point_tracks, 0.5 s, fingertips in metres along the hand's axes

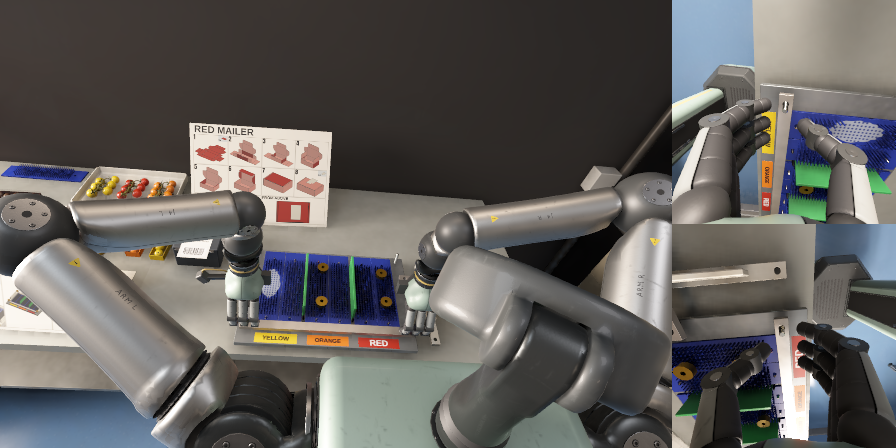R 177 225 871, -10 75 66, 1 66 -75, 30, tips 0 -25 145, 23 23 147, 0 23 147, -23 23 147. L -202 196 841, -11 75 65, -2 -65 76, 31, tips 0 25 145, 23 -23 147, 0 -23 147, -23 -23 147. Base. Camera 806, 11 -72 -68
0: (422.9, 285.8, 0.792)
1: (408.3, 309.3, 0.889)
2: (411.8, 327.5, 0.852)
3 thumb: (0.000, -0.025, 0.145)
4 index: (0.023, 0.023, 0.147)
5 middle: (0.000, 0.023, 0.147)
6 ring: (-0.023, 0.023, 0.147)
10: (244.0, 274.2, 0.763)
11: (248.2, 300.1, 0.860)
12: (244.7, 318.6, 0.822)
13 thumb: (0.000, 0.025, 0.145)
14 index: (0.023, -0.023, 0.147)
15 middle: (0.000, -0.023, 0.147)
16 ring: (-0.023, -0.023, 0.147)
base: (0.000, 0.000, 0.000)

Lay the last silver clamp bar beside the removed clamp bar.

0: (420.3, 291.4, 0.806)
1: (406.1, 313.9, 0.904)
2: (409.4, 331.9, 0.866)
5 middle: (0.000, 0.024, 0.147)
10: (244.8, 281.0, 0.777)
11: (248.9, 305.6, 0.874)
12: (245.5, 324.2, 0.836)
13 thumb: (0.000, 0.026, 0.145)
15 middle: (0.000, -0.024, 0.147)
